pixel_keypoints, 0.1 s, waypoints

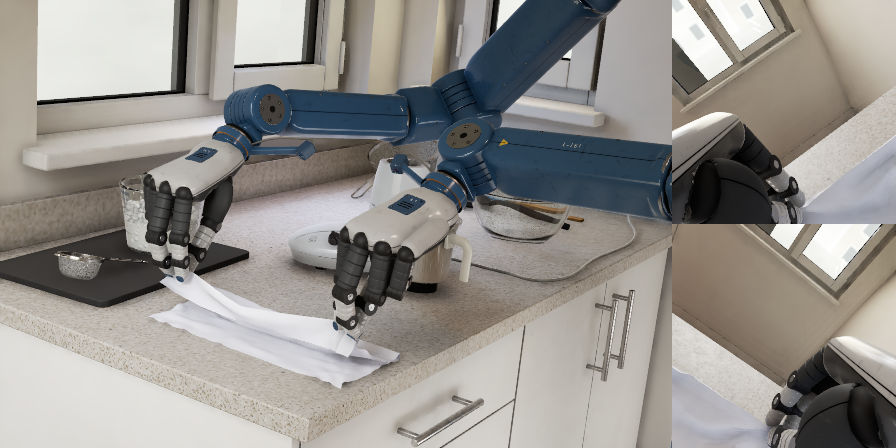R -225 62 1560, -20 98 8, -56 -5 -82, 0, tips 21 59 175, 33 76 177, 8 76 176, -15 61 79, -31 59 72. L 22 125 1391, -29 95 14, 63 8 77, 0, tips 21 -57 178, 35 -71 178, 9 -73 179, -14 -61 79, -31 -59 72. Camera 532, 8 -97 -24

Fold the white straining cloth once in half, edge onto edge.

R362442500352562502341562499t500503499i499498499m500501500r500500500l501500500 L542511499521641500512642500t501486496i497505498m499506497r500500500l501501501
